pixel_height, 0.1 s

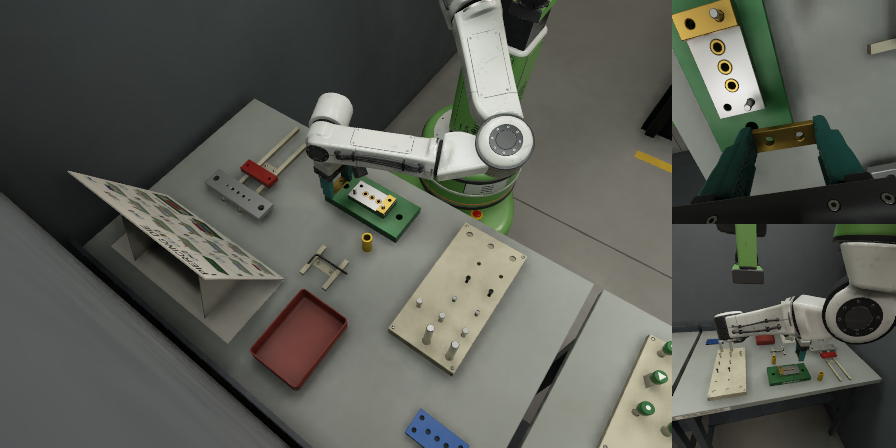R -52 899 676, -1 100 0, -65 -1 -76, 56. Base. Camera 993, -5 85 53, 100 6 0

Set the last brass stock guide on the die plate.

R353179089501495499486 B500500500
